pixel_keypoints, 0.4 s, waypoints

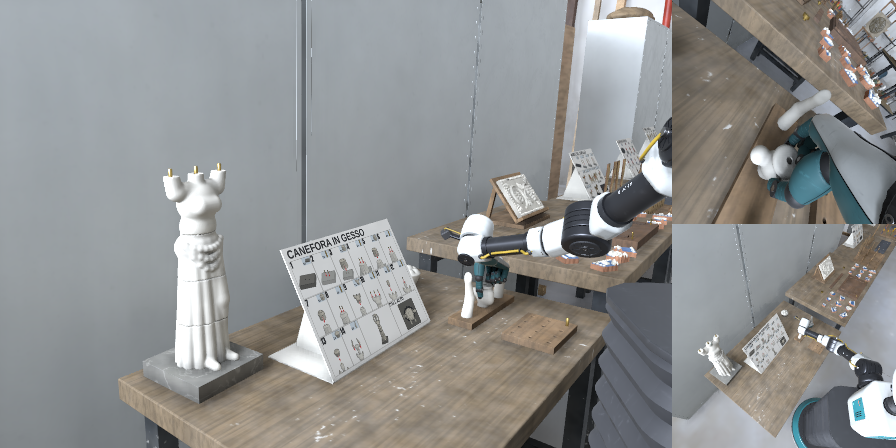R 419 190 1534, -1 97 23, 67 -16 73, 22, tips 15 20 124, 15 70 125, 7 44 67, -10 40 60, -21 40 54. Base. Camera 585, 1 -97 -22

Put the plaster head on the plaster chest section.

R650533498644596501649592494t501516496i502483495m500501496r499502496l500502497 B500500499
